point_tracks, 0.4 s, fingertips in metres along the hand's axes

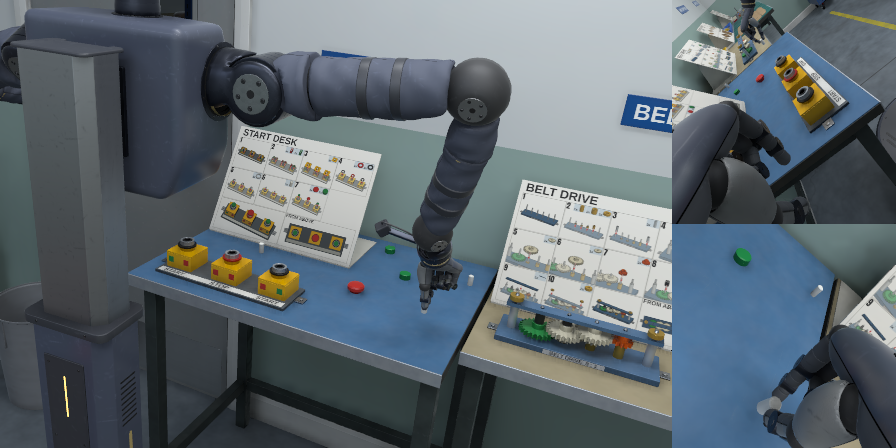R 188 157 1304, -9 92 38, 43 -31 85, 2, tips 15 34 125, 16 56 126, 6 44 65, -10 42 57, -22 41 52. L -567 -130 1598, 14 96 25, -85 -1 53, 19, tips 15 -23 125, 15 -70 125, 6 -43 74, -10 -41 66, -22 -39 59. Camera 700, 8 -92 -38
0: (434.8, 246.4, 1.258)
1: (424.7, 301.5, 1.295)
2: (427.9, 297.2, 1.313)
3 thumb: (0.015, 0.034, 0.125)
4 index: (0.016, 0.056, 0.126)
5 middle: (0.006, 0.044, 0.065)
6 ring: (-0.010, 0.042, 0.057)
7 little: (-0.022, 0.041, 0.052)
10: (99.3, 124.0, 1.568)
11: (105.2, 171.7, 1.608)
12: (115.5, 171.2, 1.588)
13 thumb: (0.015, -0.023, 0.125)
14 index: (0.015, -0.070, 0.125)
15 middle: (0.006, -0.043, 0.074)
16 ring: (-0.010, -0.041, 0.066)
17 little: (-0.022, -0.039, 0.059)

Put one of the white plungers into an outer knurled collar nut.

0: (402.2, 227.9, 1.273)
1: (393.6, 282.8, 1.309)
2: (396.4, 278.9, 1.327)
3 thumb: (0.016, 0.043, 0.123)
4 index: (0.018, 0.047, 0.123)
5 middle: (0.006, 0.044, 0.064)
7 little: (-0.021, 0.041, 0.052)
10: (99.2, 124.1, 1.569)
11: (105.2, 171.7, 1.609)
12: (115.5, 171.2, 1.588)
16 ring: (-0.010, -0.040, 0.065)
17 little: (-0.021, -0.039, 0.059)
